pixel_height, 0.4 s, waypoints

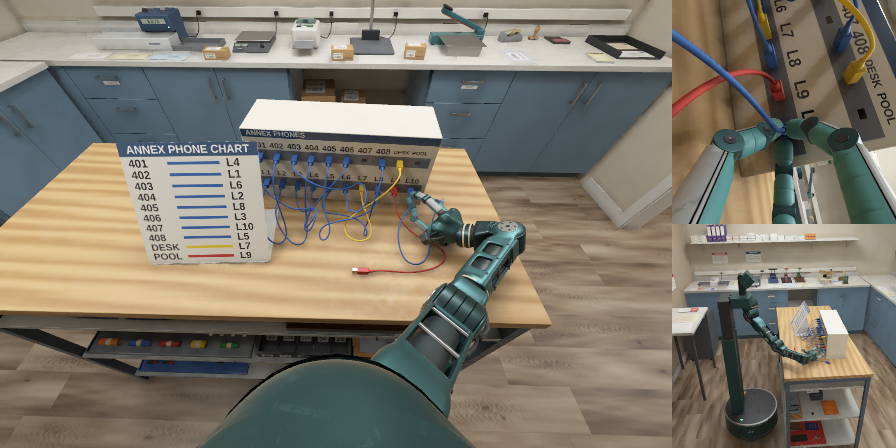R 219 511 525, -56 -6 83, 59 -74 34, 8, tips 0 -10 155, 9 5 152, -14 8 153. Base. Head 0 50. Camera 574, 0 76 65, 100 0 0

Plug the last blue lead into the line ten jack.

R412195063500501500492t500505495i487493493m500500500 B500500500
